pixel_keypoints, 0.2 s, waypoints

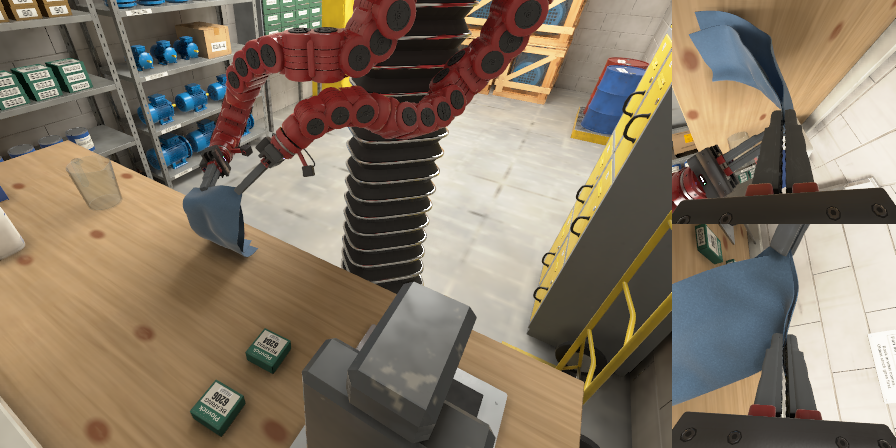R -322 -88 873, 2 68 -73, -29 -70 -66, 3. L -225 -84 836, -73 63 27, -11 27 -96, 3. Camera 1583, 2 -79 -62

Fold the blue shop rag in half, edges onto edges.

R386386508376429507371414503 L439369484405423497410419503
